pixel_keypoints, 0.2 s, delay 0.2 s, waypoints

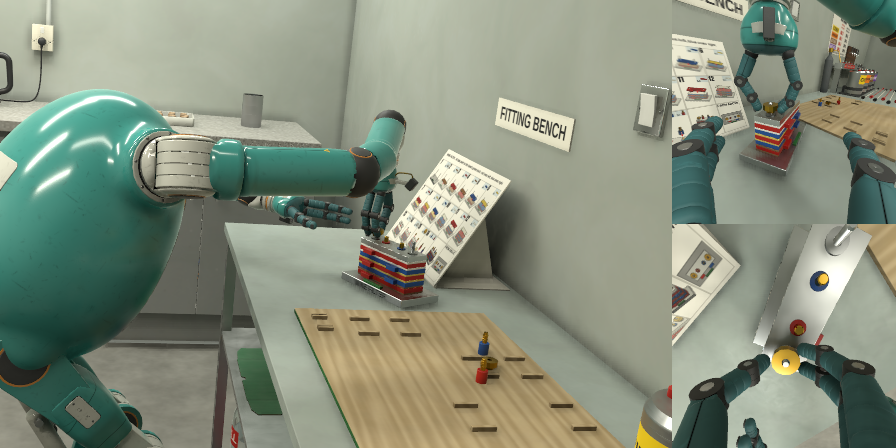R 94 10 1898, -10 96 24, -46 17 -87, 29, tips 0 -24 145, 12 23 147, -12 23 147. L -16 -9 1931, 83 30 -47, -53 15 -83, 126, tips 0 75 145, 12 -74 147, -12 -74 147. Base. Camera 583, 11 -97 -24

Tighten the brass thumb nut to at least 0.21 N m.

R546428500543503495538507505t500508499i500493499m500494498 L451470500 B500500500
